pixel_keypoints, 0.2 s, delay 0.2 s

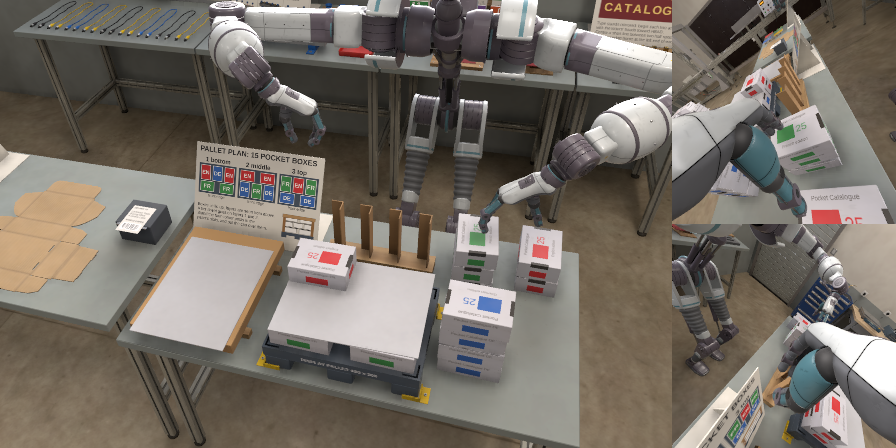R -93 -245 1687, 5 74 67, 99 6 -14, 31, tips 21 32 153, 30 83 155, 6 84 154. L 466 -4 1592, 4 75 66, 100 -4 -2, 119, tips 21 14 152, 30 -130 153, 6 -130 154. Base. Camera 2035, -5 -74 -67

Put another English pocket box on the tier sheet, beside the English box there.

R462313500458369500474370500t500500500i500501500m500500500 L712458526731513517678504533t500500500i500501500m500500500 B500500500
